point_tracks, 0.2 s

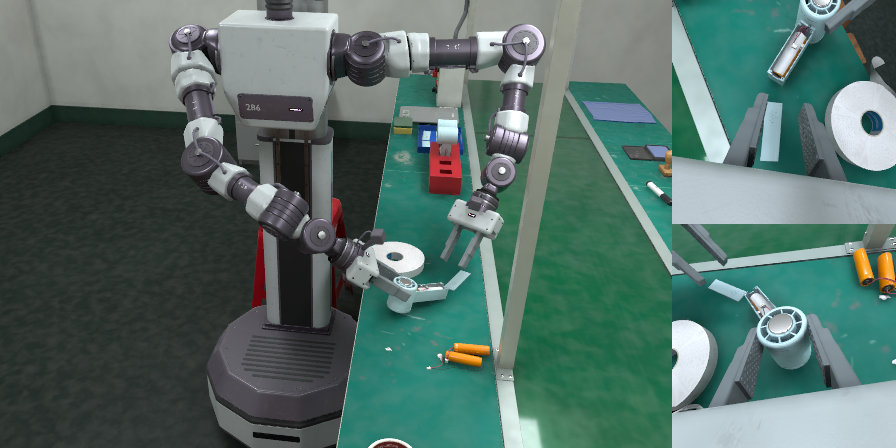R 144 136 1331, 83 49 28, 5 43 -90, 51. L 257 88 1413, -48 87 -11, -74 -33 59, 36. Camera 1562, 1 -88 -48
0: (357.0, 261.0, 1.298)
1: (401.6, 279.7, 1.363)
2: (406.7, 297.2, 1.299)
10: (475.7, 215.6, 1.427)
11: (440.5, 258.2, 1.430)
12: (462.1, 267.5, 1.397)

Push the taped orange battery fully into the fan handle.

0: (357.1, 261.1, 1.297)
1: (402.3, 282.0, 1.354)
2: (406.0, 294.9, 1.307)
10: (471.7, 217.7, 1.396)
11: (433.5, 259.1, 1.415)
12: (452.8, 270.1, 1.376)
